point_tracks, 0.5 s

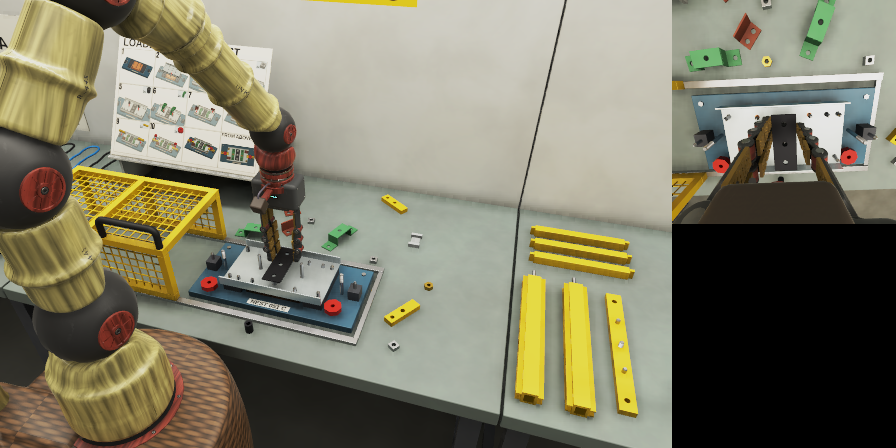R -106 53 1108, 2 80 60, 95 17 -26, 39. Camera 1603, -2 -80 -60
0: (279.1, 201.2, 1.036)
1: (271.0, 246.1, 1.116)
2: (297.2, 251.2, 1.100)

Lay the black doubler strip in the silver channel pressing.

0: (279.9, 209.9, 1.048)
1: (273.6, 254.0, 1.127)
2: (295.9, 258.5, 1.114)
